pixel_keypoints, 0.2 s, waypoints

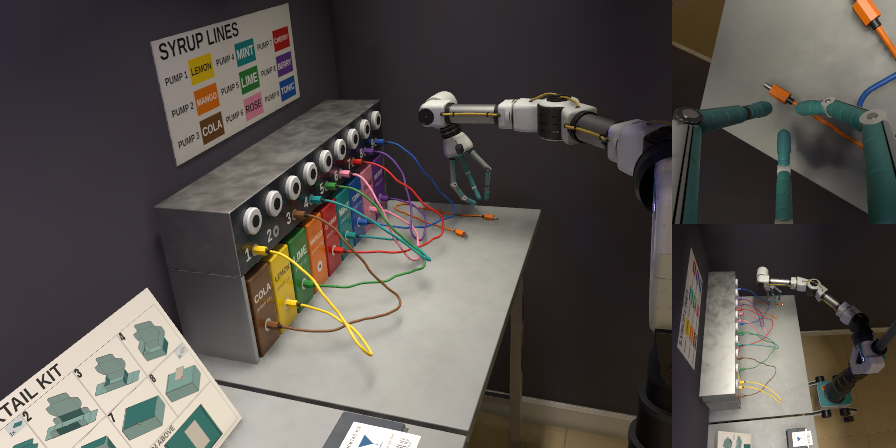R 420 -75 1889, 42 89 18, -74 21 64, 29, tips 0 -21 200, 18 11 199, -18 10 200. Base. Camera 1681, -10 -91 -41

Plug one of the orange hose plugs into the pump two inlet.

R631422498655473498638480500t500500500i500500500m500500500 B500500500
